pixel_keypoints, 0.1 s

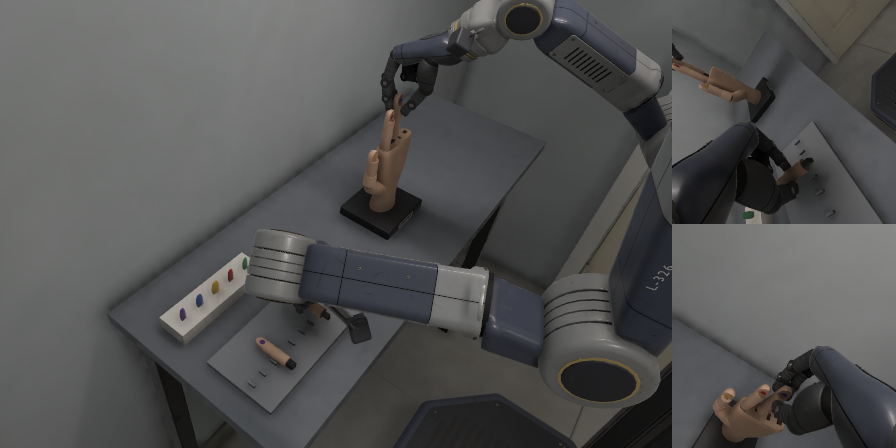R 103 -191 801, -19 68 70, -77 -55 33, 7, tips 15 37 123, 25 59 125, 5 57 124, -10 41 58, -20 38 54. L -39 111 740, -29 57 77, -59 53 -61, 6, tips 15 -30 124, 16 -59 126, 7 -44 70, -10 -41 62, -21 -40 56. Base. Camera 650, 9 -71 -69

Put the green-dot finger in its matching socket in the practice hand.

R585220505568330505558321503t503519493i497488496m500493497r500500499l501500500 L496547500468616503477604498t501494499i501504499m500500501r500500501l500500500 B500500500
